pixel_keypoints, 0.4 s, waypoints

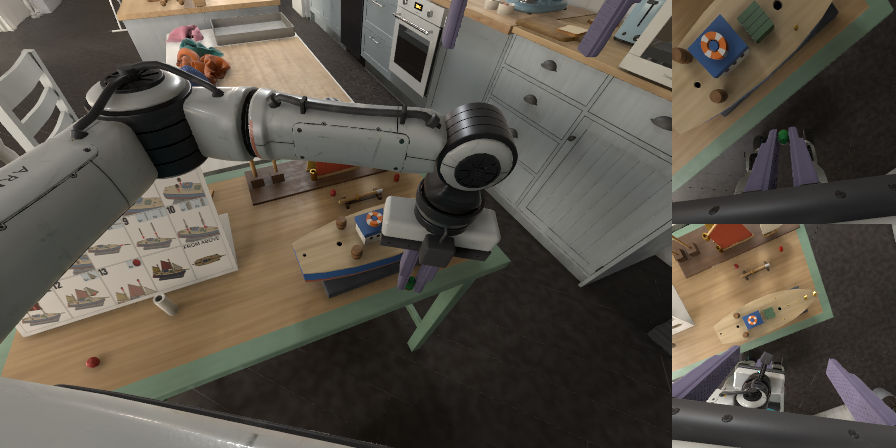R 190 -193 285, 0 63 77, 99 13 -10, 128. L 122 94 452, -1 63 78, 98 15 -11, 15. Base. Head 9 51. Camera 572, 0 -63 -77

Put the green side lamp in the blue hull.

R771067500 L627523491610589495591585493
